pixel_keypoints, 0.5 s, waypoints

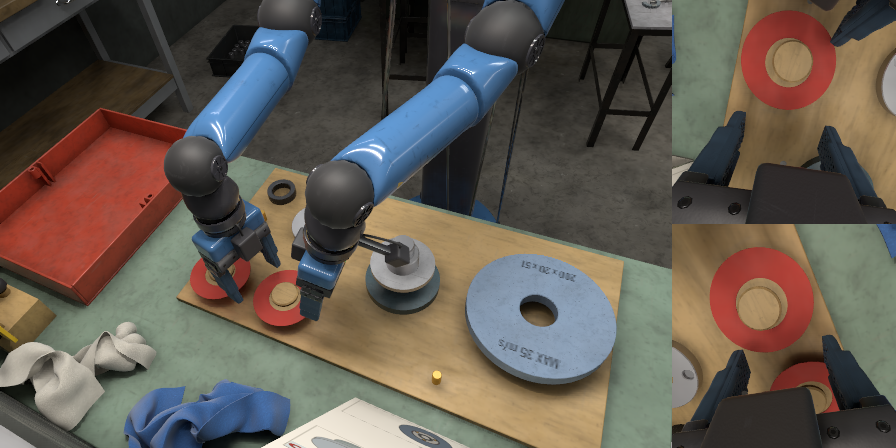R -131 82 748, 20 69 70, -65 63 -43, 72. L -22 95 702, -12 57 81, 35 -74 57, 72. Base. Camera 1526, -10 -64 -76

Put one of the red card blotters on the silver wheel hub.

R382501497425542508398612491 L486542520489568517465643518 B500500500
